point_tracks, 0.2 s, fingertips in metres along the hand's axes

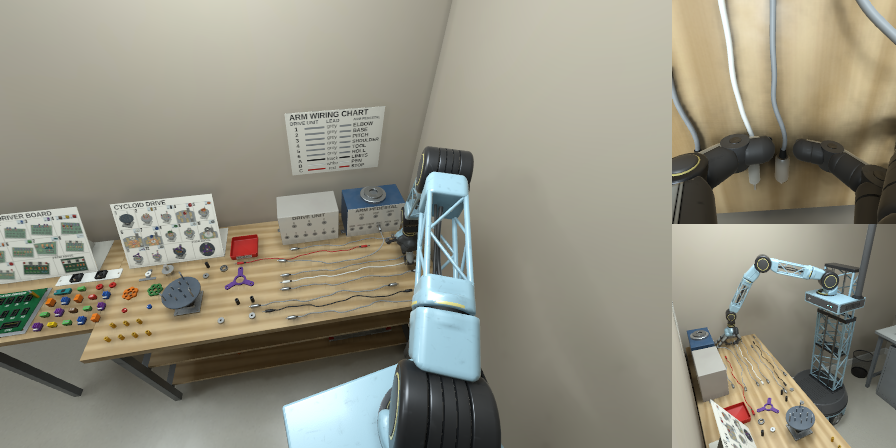R 327 153 1350, 8 66 75, -9 -74 67, 17, tips 0 -21 158, 30 123 159, 0 19 160, -30 125 157. Base. Camera 1075, 0 -70 -71
0: (406.8, 239.5, 1.260)
1: (404.9, 258.4, 1.337)
2: (403.0, 252.0, 1.362)
3 thumb: (0.000, -0.021, 0.158)
4 index: (0.030, 0.123, 0.159)
5 middle: (0.000, 0.019, 0.160)
6 ring: (-0.030, 0.125, 0.157)
base: (0.000, 0.000, 0.000)

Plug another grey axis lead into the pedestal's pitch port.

0: (407.8, 239.6, 1.262)
1: (405.9, 258.4, 1.339)
2: (403.9, 252.0, 1.364)
3 thumb: (0.000, -0.022, 0.158)
4 index: (0.030, 0.125, 0.156)
